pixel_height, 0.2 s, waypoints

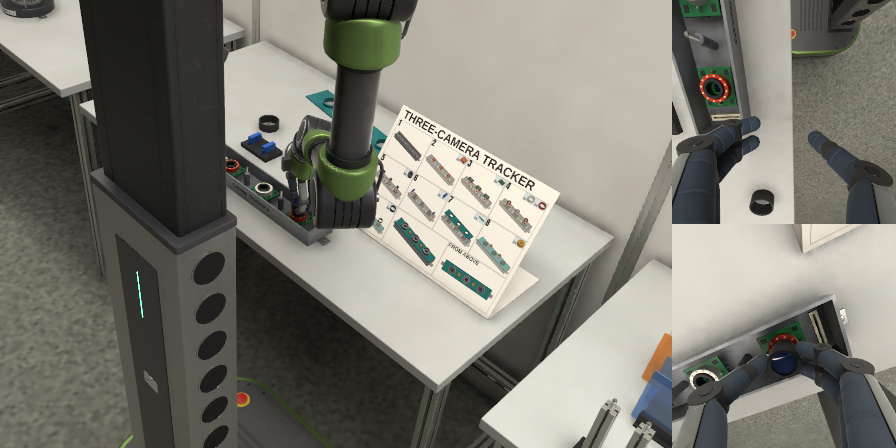R -3 1060 1364, 0 100 0, 44 0 -90, 28, tips 0 -24 145, 12 21 146, -12 21 146. L -285 1021 1503, 0 100 0, -80 0 -60, 52, tips 0 35 145, 12 -34 146, -12 -34 147. Base. Camera 1123, 5 63 77, 100 -8 0

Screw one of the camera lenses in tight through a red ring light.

R298201062500493500505t500497500i500503500m500503500 L183146101500500500501t500500500i500500500m500500500 B500500500
